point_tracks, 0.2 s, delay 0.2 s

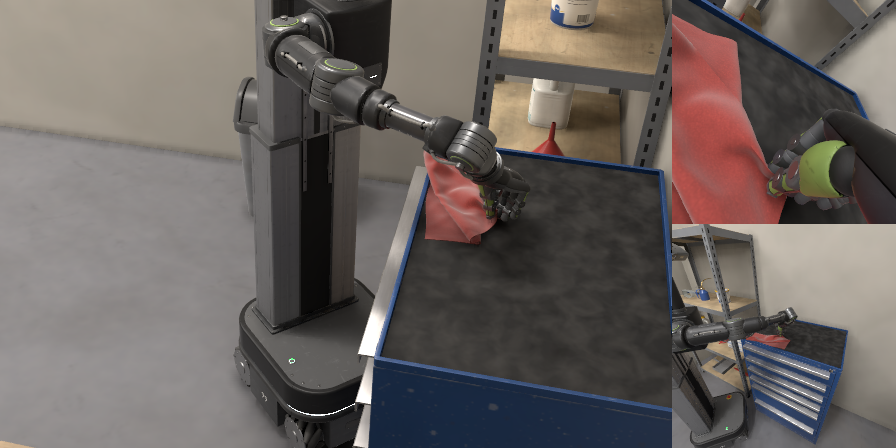R 291 -27 1754, -2 81 58, 75 -37 55, 0, tips 16 43 113, 25 55 111, 6 57 115, -11 51 111, -28 53 98. Camera 1976, 2 -81 -58
0: (500.6, 153.0, 1.684)
1: (489.0, 210.5, 1.748)
2: (496.1, 206.6, 1.759)
3: (0.016, 0.043, 0.113)
4: (0.025, 0.055, 0.111)
5: (0.006, 0.057, 0.115)
6: (-0.011, 0.051, 0.111)
7: (-0.028, 0.053, 0.098)

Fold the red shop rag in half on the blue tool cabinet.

0: (491.4, 124.9, 1.654)
1: (477.7, 184.5, 1.717)
2: (486.1, 181.7, 1.727)
3: (0.018, 0.057, 0.109)
4: (0.024, 0.049, 0.109)
5: (0.006, 0.053, 0.113)
6: (-0.011, 0.050, 0.111)
